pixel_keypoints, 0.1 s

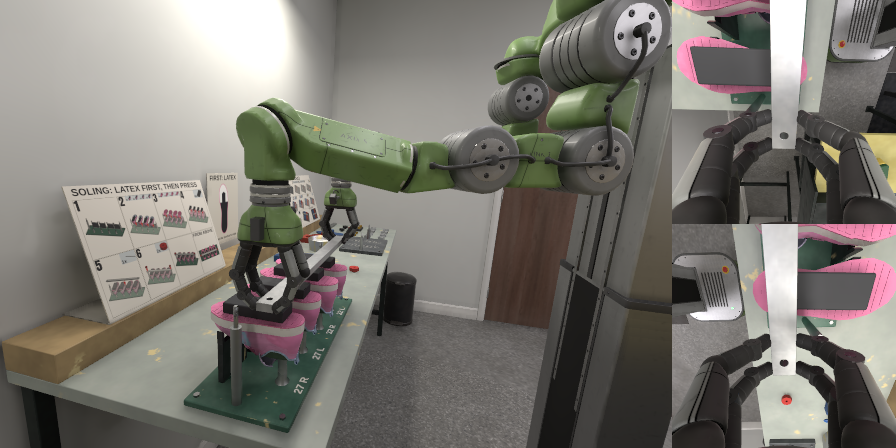R 8 40 919, -5 98 19, -97 -9 23, 22, tips 19 -19 146, 18 19 146, -18 19 146, -18 -19 146. L -103 116 487, -4 98 19, 97 8 -23, 22, tips 18 19 146, 18 -19 146, -18 -19 145, -18 19 146. Base. Camera 1219, 5 -98 -18

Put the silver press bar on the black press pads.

R494457503496517505487516502t500521490i500471485m500470485r500530485 L414493507422605510407602503t500479491i500532485m500530486r500469485 B500500500
